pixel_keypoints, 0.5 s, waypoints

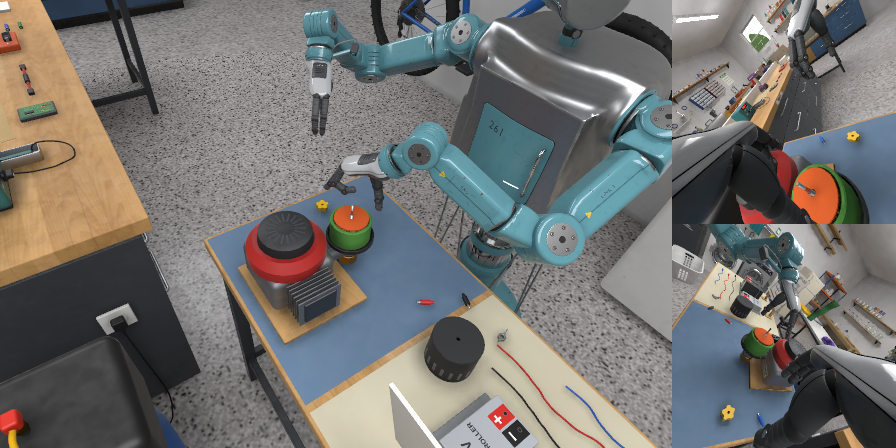R -36 -257 1059, -5 76 65, -6 65 -76, 76, tips 15 1 125, 21 93 126, 4 93 126. L 36 -61 919, -16 64 75, 92 37 -13, 77, tips 15 14 122, 16 -107 123, 5 -49 92. Base. Camera 846, 4 -69 -72

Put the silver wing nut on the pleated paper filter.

R486274500486333497483358503t500500500i500500500m500500500 L530394495535467497500447495t500488503i499507502m501506482 B500500500
